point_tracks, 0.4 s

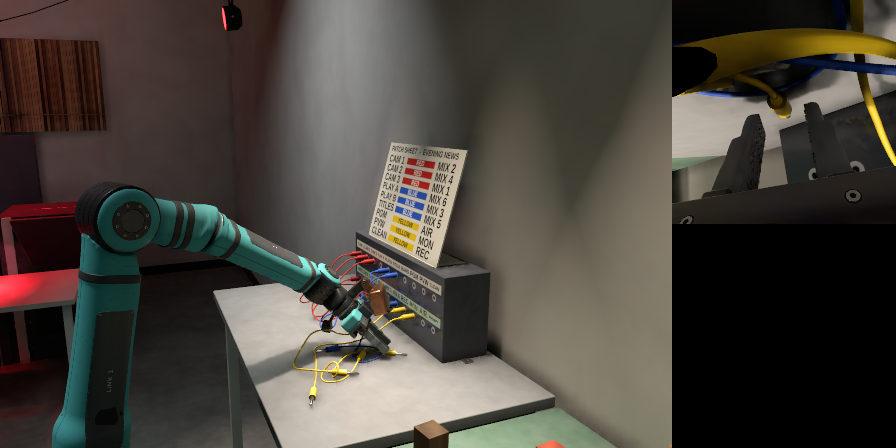R 122 304 1359, 73 69 1, 18 -20 96, 32. Camera 604, -1 -98 -20
0: (348.9, 310.8, 1.358)
1: (382.4, 347.7, 1.334)
2: (384.4, 339.1, 1.384)

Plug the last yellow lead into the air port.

0: (350.9, 316.1, 1.360)
1: (384.4, 353.0, 1.336)
2: (386.3, 344.2, 1.386)
